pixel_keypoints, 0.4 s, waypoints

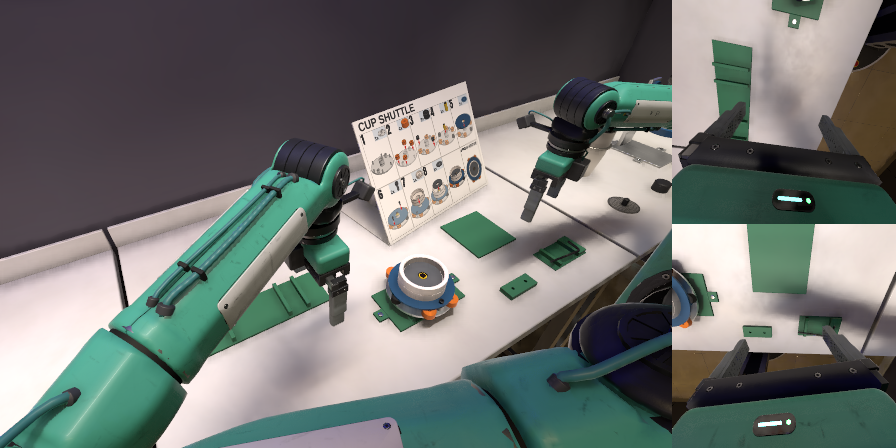R 421 -43 757, 0 77 64, 73 -43 53, 110. L -29 100 568, 0 77 64, 51 55 -66, 109. Base. Camera 1471, 0 -77 -64

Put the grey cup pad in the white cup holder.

done
